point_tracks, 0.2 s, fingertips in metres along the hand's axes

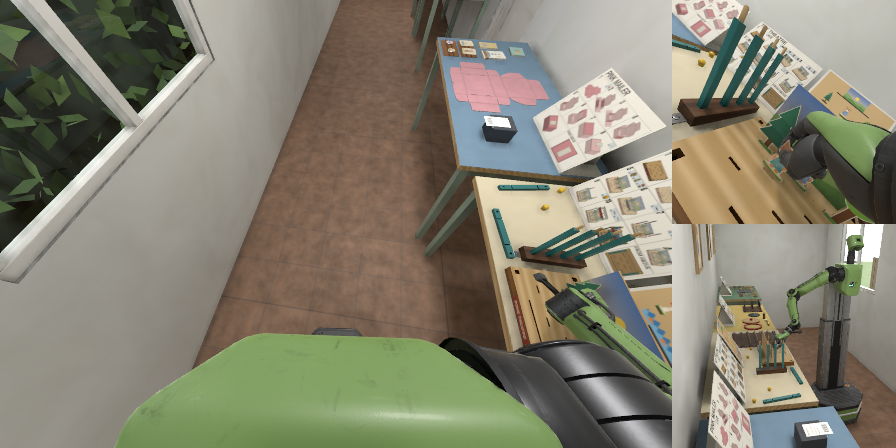R 676 236 662, 26 47 84, 95 -30 -13, 0, tips 20 60 115, 21 72 127, 3 65 128, -9 33 67. Base. Camera 1575, 0 -51 -86
0: (592.3, 294.7, 0.561)
1: (560.1, 303.9, 0.663)
2: (567.3, 302.2, 0.661)
3 thumb: (0.020, 0.060, 0.115)
4 index: (0.021, 0.072, 0.127)
5 middle: (0.003, 0.065, 0.128)
6 ring: (-0.009, 0.033, 0.067)
base: (0.000, 0.000, 0.000)

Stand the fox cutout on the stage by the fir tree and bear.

0: (589.9, 295.2, 0.565)
1: (558.3, 304.2, 0.668)
2: (565.5, 302.5, 0.665)
3 thumb: (0.021, 0.077, 0.102)
4 index: (0.021, 0.063, 0.125)
5 middle: (0.004, 0.055, 0.124)
